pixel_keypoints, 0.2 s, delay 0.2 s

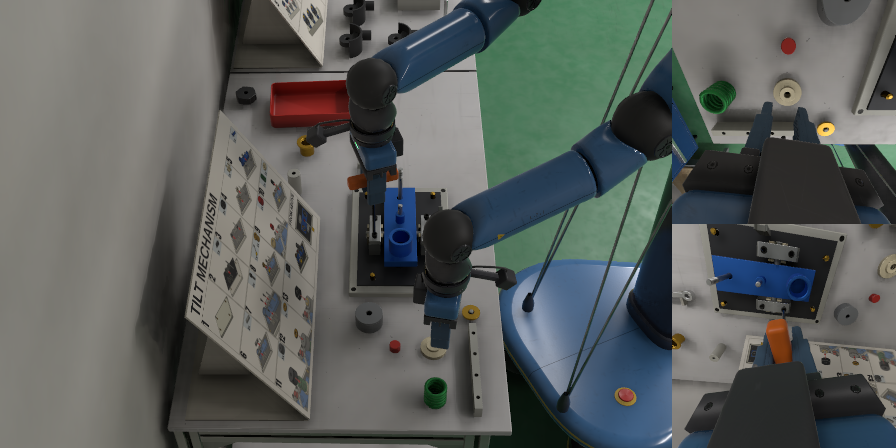R 61 -55 1570, 4 67 74, 28 70 -66, 21. L 166 168 1506, 4 68 74, 22 -72 65, 30. Base. Camera 1286, -4 -67 -74

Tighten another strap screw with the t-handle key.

R536373503534444501540462506 L608586500 B500500500
